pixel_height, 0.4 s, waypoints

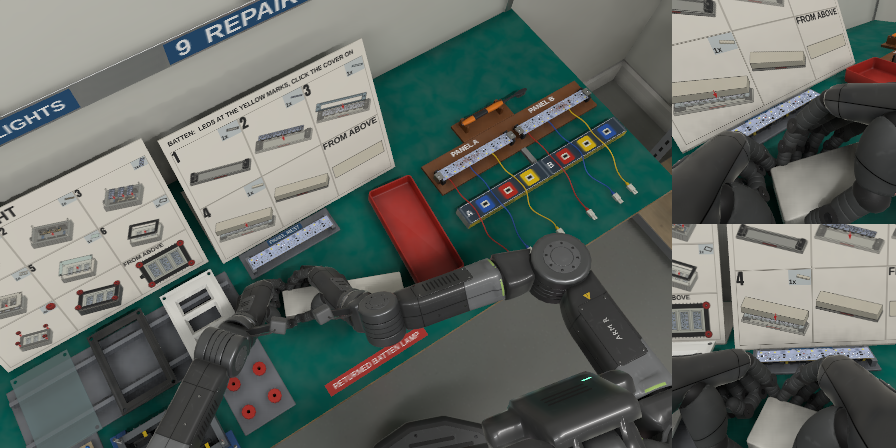R -72 1154 359, -59 80 -12, -23 -2 97, 46, tips 16 17 125, 21 78 125, 4 77 125, -12 77 122, -28 76 109. L -89 1176 356, 52 85 10, 18 0 -98, 29, tips 16 -17 124, 14 -77 125, 6 -44 70, -10 -40 62, -21 -39 56. Base. Camera 1191, 0 91 41, 100 0 0

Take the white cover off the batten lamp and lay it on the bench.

R296299048500500500485t502534489i500480496m501489497r500494499l500498500 L288306012500500499485t500490498i502511499m500500496r500500497l500500497 B500500500
